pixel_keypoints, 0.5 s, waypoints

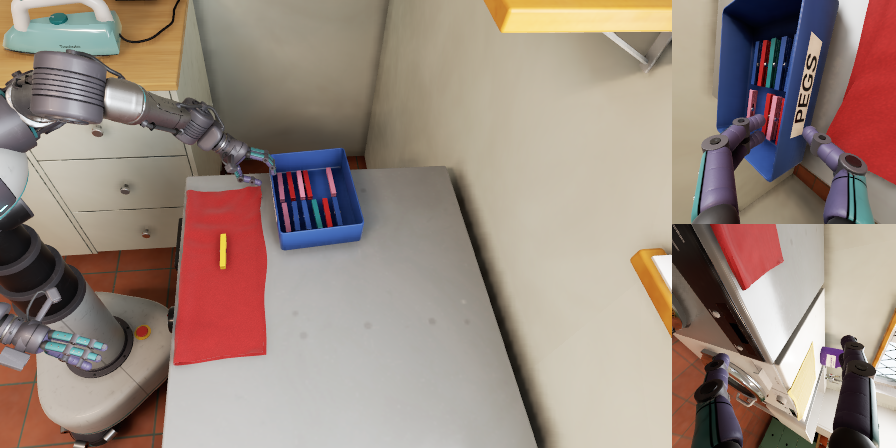R -338 186 651, 82 46 35, 54 -40 -74, 83, tips 0 -51 96, 8 50 97, -8 50 97. L -140 -95 921, 67 49 56, -73 55 39, 30, tips 0 21 96, 8 -20 97, -8 -20 97. Camera 776, 6 -58 -81

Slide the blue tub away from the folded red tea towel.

R163649500250709500262688500t500500500i500500500m500500500 L386385523425448522444423520t500500500i500500500m500499500
